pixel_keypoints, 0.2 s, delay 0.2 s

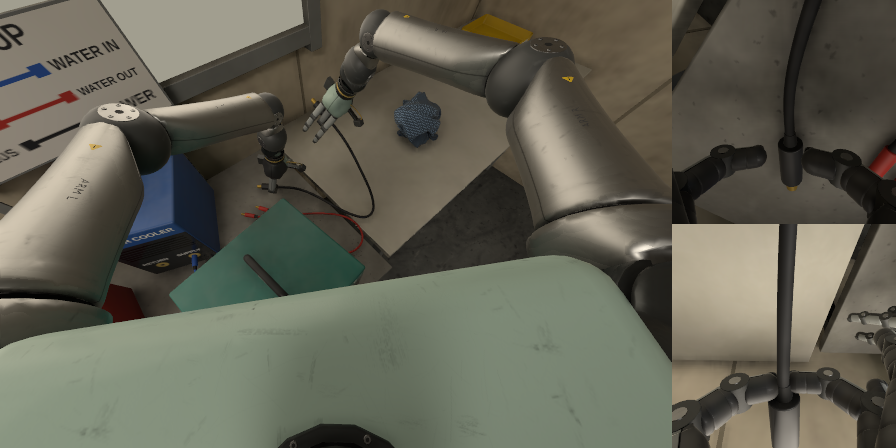R -30 -339 735, -37 12 92, -63 69 -35, 4, tips 0 -12 127, 23 78 145, 0 9 130, -23 78 145. L -212 -150 811, -18 36 92, -17 91 -39, 25, tips 0 22 129, 23 -101 131, 0 -20 130, -23 -103 129. Base. Camera 697, 0 -44 -90

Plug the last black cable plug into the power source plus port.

R504309499491343497489346502t500516490i500500500m500472478r500500500 L439417533439454527443435531t500500500i500498498m500500500r500500500 B500500500
